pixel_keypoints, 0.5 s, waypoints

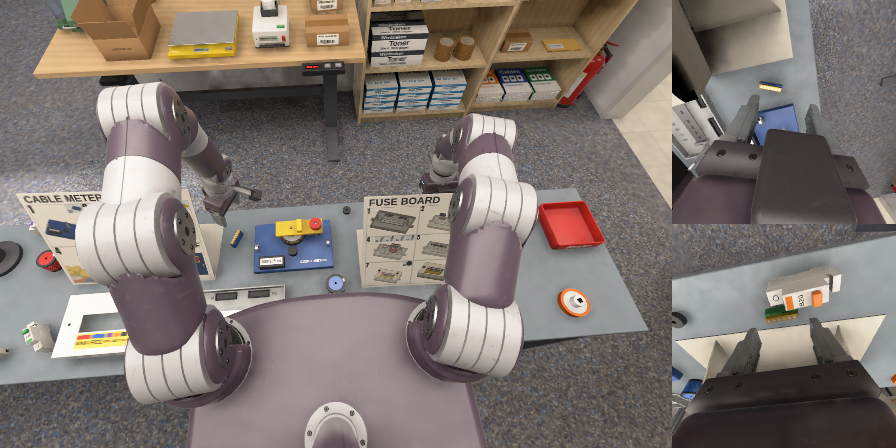R 297 -57 977, 2 61 79, 99 -9 5, 69. L -304 -37 882, -16 40 90, 34 -84 43, 68. Base. Camera 911, 0 -46 -89

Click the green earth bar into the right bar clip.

R603430500 L390482558403490550388527552 B500500500
